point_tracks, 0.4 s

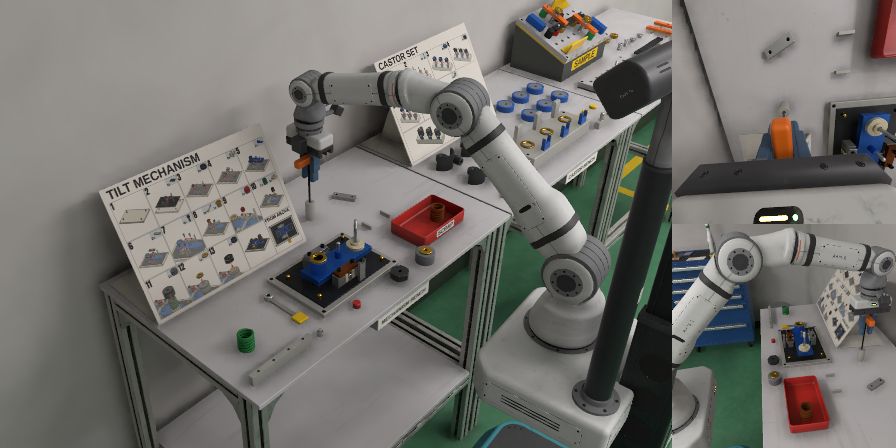R -63 -120 1847, -1 82 57, 73 39 -55, 17. Camera 1081, 0 -82 -57
0: (308.3, 128.9, 1.779)
1: (303.5, 170.6, 1.858)
2: (314.6, 176.1, 1.837)

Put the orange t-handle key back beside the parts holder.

0: (309.4, 136.8, 1.793)
1: (307.1, 179.1, 1.867)
2: (313.0, 182.1, 1.856)
